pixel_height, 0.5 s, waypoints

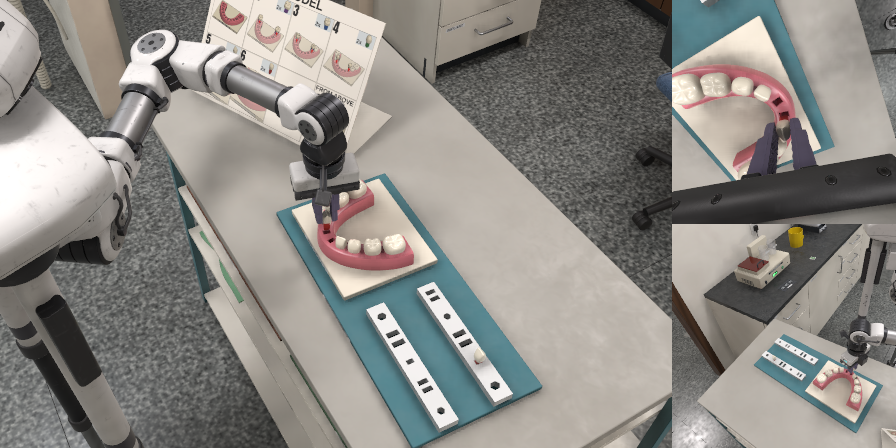R -31 1020 906, 0 100 0, -98 0 -22, 16. Base. Camera 1121, -1 76 65, 100 1 0

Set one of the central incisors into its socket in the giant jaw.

R325217093500500500497 B500500500
